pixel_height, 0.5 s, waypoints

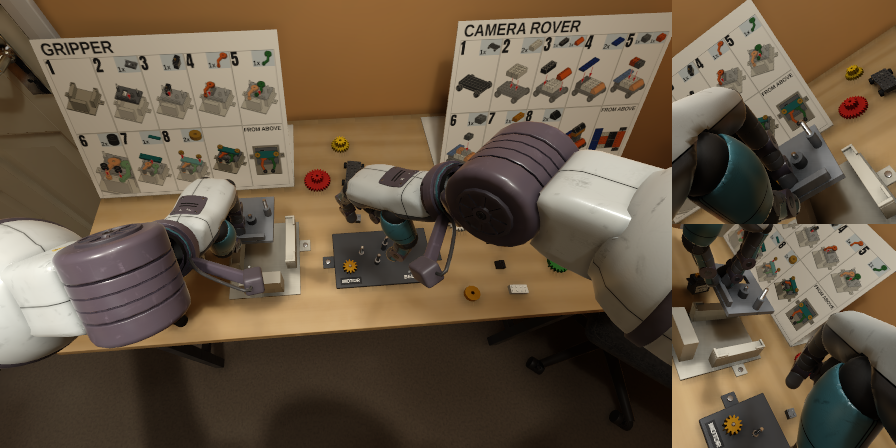R 56 452 237, 0 100 -1, -68 1 73, 45, tips 20 13 151, 21 103 152, 8 54 93. L -163 469 244, -1 99 15, 6 15 -99, 1, tips 21 -45 152, 28 -65 155, 7 -66 154. Base. Camera 601, 0 87 49, 100 0 0

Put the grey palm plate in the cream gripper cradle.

R370232149500500500499t500500500i500500500m500500500 L255247084500498500499t504467486i501524489m500512494
